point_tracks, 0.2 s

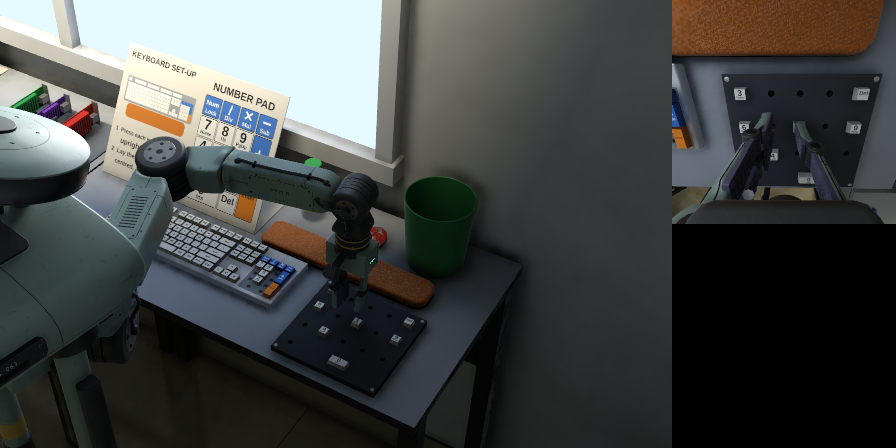R 26 141 1846, -2 75 66, 85 36 -38, 27. Base. Camera 2169, 1 -76 -65
0: (351.1, 251.1, 1.768)
1: (338.3, 293.0, 1.855)
2: (359.8, 302.6, 1.837)
base: (0.000, 0.000, 0.000)

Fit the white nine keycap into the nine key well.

0: (374.6, 263.1, 1.746)
1: (361.2, 305.5, 1.833)
2: (383.2, 315.1, 1.815)
